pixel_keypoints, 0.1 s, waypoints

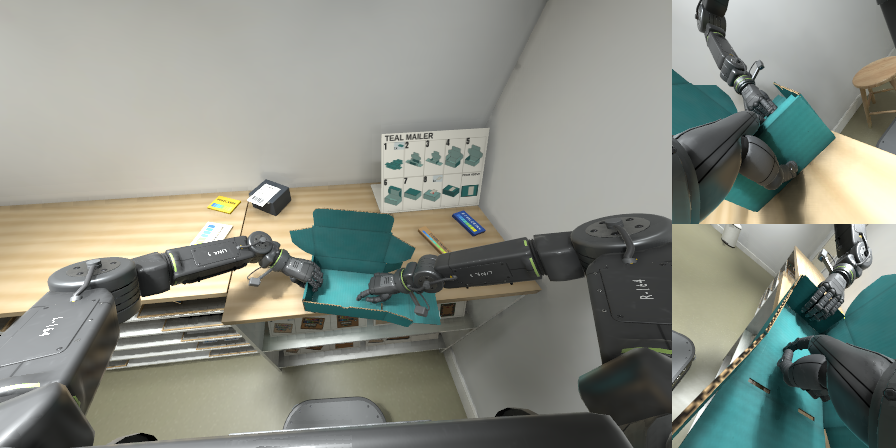R 120 224 665, -3 66 75, -97 -19 13, 0, tips 28 65 79, 24 92 102, 4 33 54, -9 32 49, -18 31 46. L -76 190 670, 27 69 67, -94 2 35, 13, tips 13 -27 102, 18 -51 103, 3 -54 104, -11 -57 102, -23 -59 92. Base. Head -3 48. Camera 1512, 0 -67 -74

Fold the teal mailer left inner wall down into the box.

R547582511543612509537610509t500500500i500498500m500500500r500501500l500500501 L459560504472593500479595504t500496499i500496501m500498501r500501500l500502500 B500500500 E499500
